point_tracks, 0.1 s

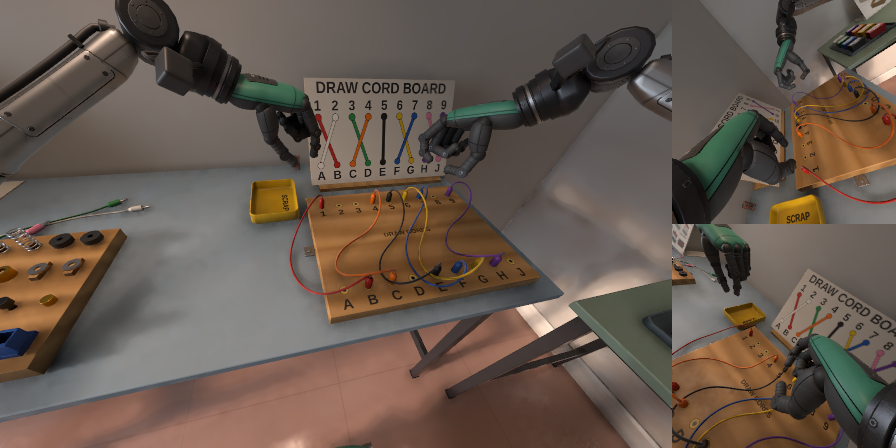R 181 -99 408, -34 77 54, -61 -62 50, 13, tips 17 27 107, 17 67 108, 6 44 74, -10 40 66, -22 39 59. L -58 -120 387, 22 63 75, -91 41 -7, 11, tips 15 -28 124, 15 -66 126, 6 -43 74, -10 -40 66, -22 -39 60. Base. Camera 1166, 6 -73 -69
0: (480.2, 98.0, 0.342)
1: (442.5, 173.3, 0.399)
2: (427.2, 164.2, 0.416)
3: (0.017, 0.027, 0.107)
4: (0.017, 0.067, 0.108)
5: (0.006, 0.044, 0.074)
6: (-0.010, 0.040, 0.066)
7: (-0.022, 0.039, 0.059)
10: (271.2, 76.0, 0.297)
11: (293.2, 157.2, 0.385)
12: (309.8, 150.2, 0.388)
13: (0.015, -0.028, 0.124)
14: (0.015, -0.066, 0.126)
15: (0.006, -0.043, 0.074)
16: (-0.010, -0.040, 0.066)
17: (-0.022, -0.039, 0.060)
base: (0.000, 0.000, 0.000)

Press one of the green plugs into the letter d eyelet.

0: (480.2, 98.0, 0.342)
1: (442.5, 173.3, 0.399)
2: (427.3, 164.2, 0.416)
3: (0.018, 0.027, 0.107)
7: (-0.021, 0.039, 0.059)
10: (256.9, 75.9, 0.298)
11: (280.7, 157.2, 0.386)
12: (296.8, 149.8, 0.391)
14: (0.015, -0.065, 0.126)
17: (-0.021, -0.039, 0.060)
